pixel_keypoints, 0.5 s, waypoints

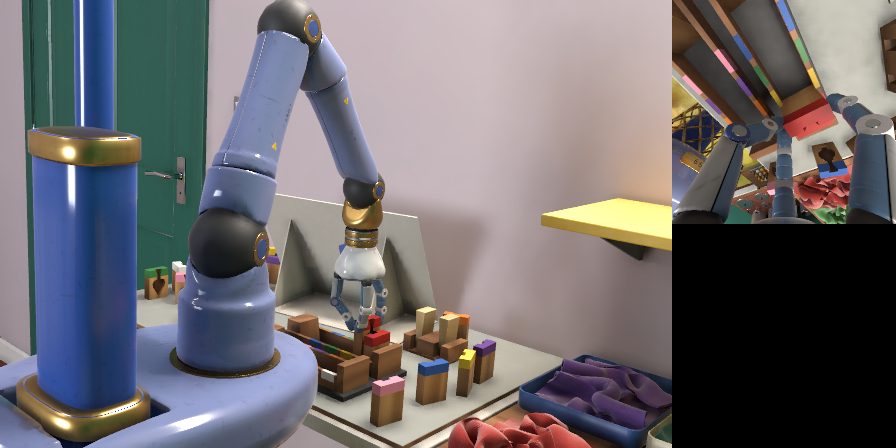R 39 182 1423, -4 98 20, 98 8 -20, 35, tips 0 -8 146, 52 30 148, -7 5 146. Base. Camera 574, 6 -98 -20

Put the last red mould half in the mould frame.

R523568502509660501532664503t500503499i492496501m505499498 B500500500
